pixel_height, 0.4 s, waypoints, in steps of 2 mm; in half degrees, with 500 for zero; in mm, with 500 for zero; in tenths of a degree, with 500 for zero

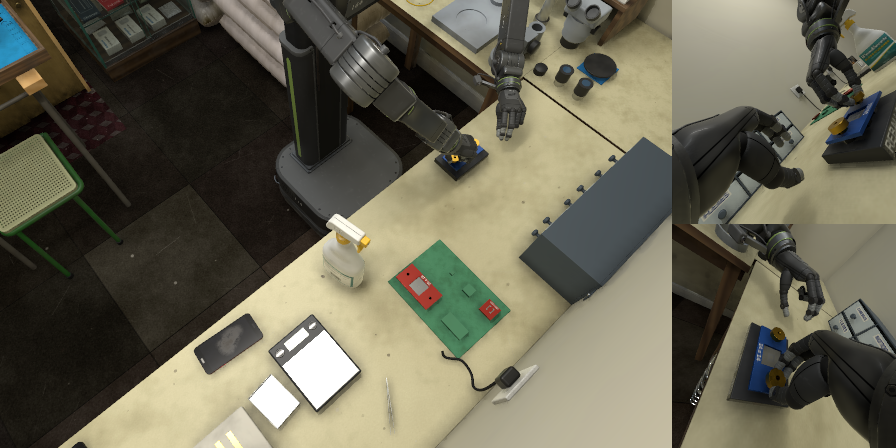R 313 1034 683, 1 100 2, 95 -2 31, 17, tips 11 23 104, 19 53 105, 5 50 105, -8 34 48, -18 33 44. L 439 1025 750, -5 71 -70, 5 71 71, 38, tips 13 -14 105, 20 -65 105, 5 -64 105, -8 -34 55, -18 -33 50. Base. Camera 1903, 0 90 43, 100 0 0

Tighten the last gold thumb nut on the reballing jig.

R454157434498574502486t507519494i499491497m499496498r500500500l500502499 L501133439500500500501t501500500i499500500r500500500l500500499 B500501500
